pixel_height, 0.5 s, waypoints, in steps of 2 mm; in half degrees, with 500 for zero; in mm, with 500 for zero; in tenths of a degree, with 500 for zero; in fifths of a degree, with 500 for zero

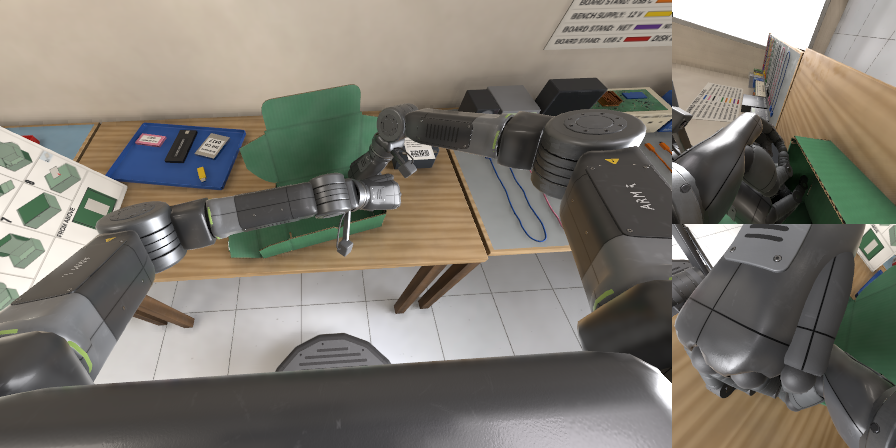R 94 586 447, 30 95 6, -93 30 -20, 0, tips 16 35 123, 17 54 124, 6 46 63, -10 43 56, -22 42 51. L 112 547 402, 10 81 58, -99 13 -1, 0, tips 18 -41 105, 19 -51 106, 6 -45 63, -10 -43 56, -22 -42 51. Base. Head -3 58. Camera 1405, 0 85 52, 100 0 0

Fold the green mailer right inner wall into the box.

R369195409500500500499t505532485i505476487m500499500r500501500l500500500 L377204420499500501500t503483488i504517488m500500500r500500499l500500500 B500500500
